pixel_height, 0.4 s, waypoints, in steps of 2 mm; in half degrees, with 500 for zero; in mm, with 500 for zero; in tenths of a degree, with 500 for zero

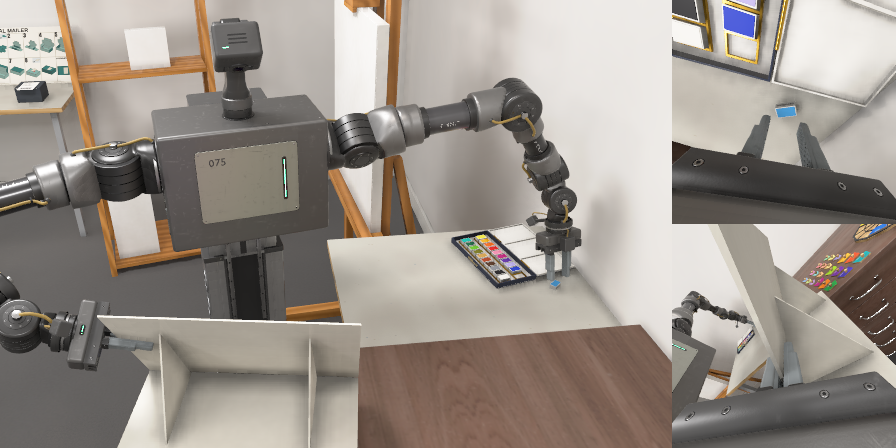R -333 733 825, 96 27 11, -4 50 -86, 3. L 593 952 1342, 9 96 -25, 93 0 37, 38. Base. Camera 1798, 0 51 86, 100 0 0

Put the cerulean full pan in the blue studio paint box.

R146340533500500498497 L556273423522461512500 B500500500
